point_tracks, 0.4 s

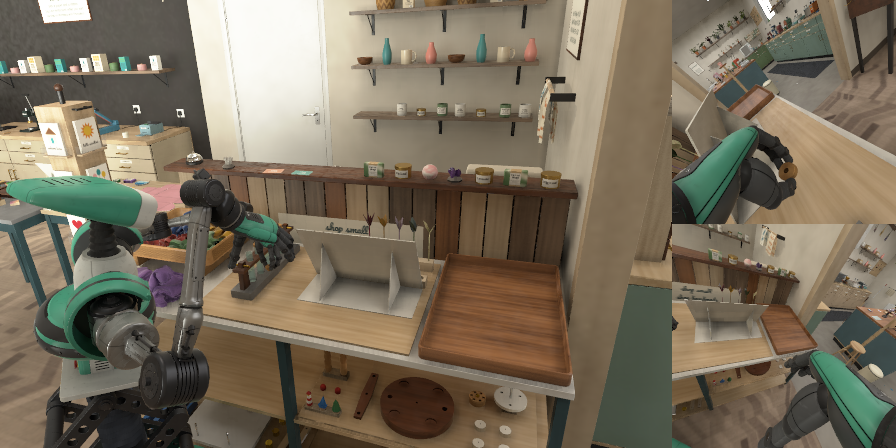R -163 70 988, -7 80 60, 90 -21 39, 96, tips 15 -12 123, 21 106 124, 4 106 125, -13 107 122, -28 104 102. L -235 146 1632, 10 96 27, -79 -9 60, 18, tips 15 -30 124, 23 -63 126, 6 -63 124, -10 -43 56, -22 -41 51. Base. Camera 924, -5 -92 -40
0: (256.8, 210.1, 0.916)
1: (231.6, 262.6, 0.965)
2: (283.9, 249.6, 1.011)
3: (0.015, -0.012, 0.123)
4: (0.021, 0.106, 0.124)
5: (0.004, 0.106, 0.125)
6: (-0.013, 0.107, 0.122)
7: (-0.028, 0.104, 0.102)
10: (263.5, 231.9, 1.599)
11: (264.6, 263.6, 1.643)
12: (272.1, 265.1, 1.620)
13: (0.015, -0.030, 0.124)
14: (0.023, -0.063, 0.126)
15: (0.006, -0.063, 0.124)
16: (-0.010, -0.043, 0.056)
17: (-0.022, -0.041, 0.051)
base: (0.000, 0.000, 0.000)

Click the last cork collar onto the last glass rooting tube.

0: (256.8, 210.0, 0.916)
1: (231.7, 262.5, 0.966)
2: (283.9, 249.6, 1.011)
10: (254.6, 211.4, 1.652)
11: (251.0, 243.3, 1.683)
12: (255.3, 244.6, 1.670)
13: (0.016, -0.038, 0.122)
14: (0.023, -0.057, 0.124)
15: (0.006, -0.061, 0.124)
16: (-0.011, -0.043, 0.056)
17: (-0.022, -0.041, 0.050)
